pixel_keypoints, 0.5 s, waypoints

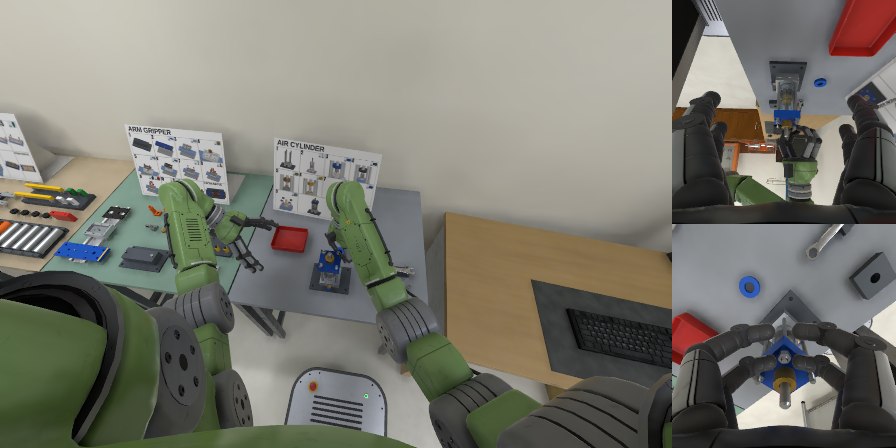R 23 86 786, 0 59 81, 60 65 -47, 15, tips 18 -15 131, 18 15 130, -18 16 131, -18 -16 131. L -217 66 737, 64 53 56, 15 -80 58, 126, tips 18 74 147, 18 -74 147, -18 -74 147, -18 74 147. Base. Camera 838, 0 -59 -81

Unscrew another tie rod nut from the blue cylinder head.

R508511492506533499508551487t500500500i500499500m500500499r500500499 L393500500 B500500500
